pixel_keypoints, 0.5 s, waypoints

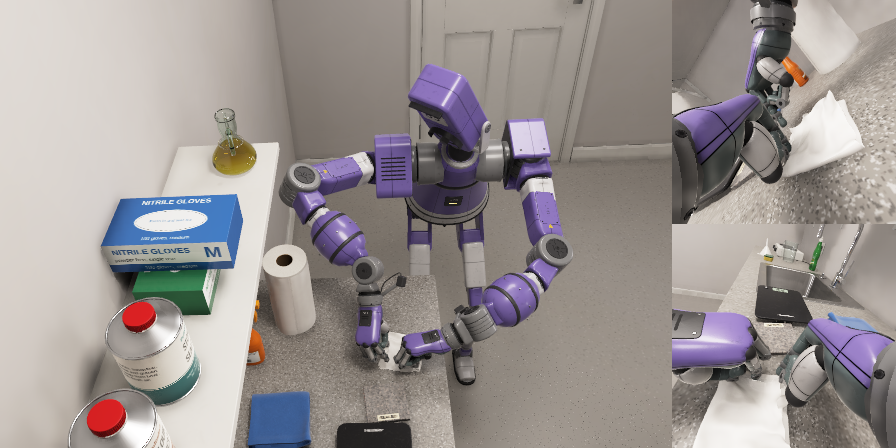R 122 331 1550, 38 80 47, -41 60 -69, 0, tips 21 44 80, 17 48 125, 6 44 74, -10 41 67. L 167 353 1555, -39 78 49, 91 25 33, 0, tips 21 -44 81, 17 -47 124, 6 -44 74, -10 -40 66. Camera 1342, -7 -73 -68

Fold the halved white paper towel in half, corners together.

R537648513555695511552704511t500500500i500500500m500500500r500500500 L587659500t501500500i500499500m500500501r500500500
